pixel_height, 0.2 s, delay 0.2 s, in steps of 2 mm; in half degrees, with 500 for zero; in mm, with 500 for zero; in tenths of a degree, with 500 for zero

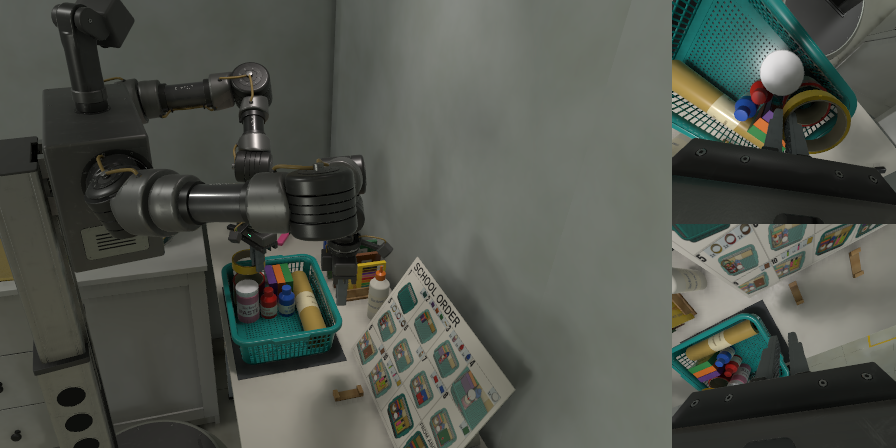R 41 717 913, 0 100 0, 6 0 -100, 13. L -173 826 1171, 0 100 0, -72 0 69, 6. Base. Camera 1820, 2 51 86, 100 -4 0

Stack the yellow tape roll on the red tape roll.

R340295552 L258272484500500500494 B500500500
